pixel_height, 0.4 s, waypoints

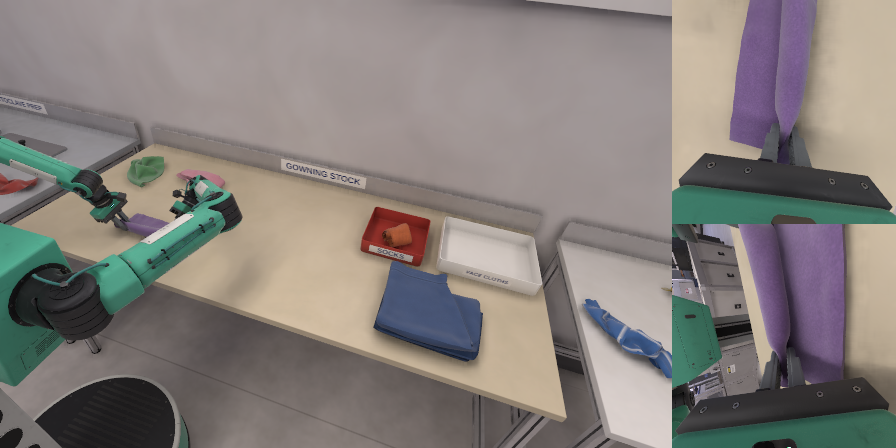R -541 874 983, -44 59 -68, 19 79 58, 10. L -724 878 1030, 26 95 15, -31 23 -92, 14. Base. Camera 901, 4 62 78, 100 -7 0

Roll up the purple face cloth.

R170234027500500500497 L125224025500500500493 B500500500
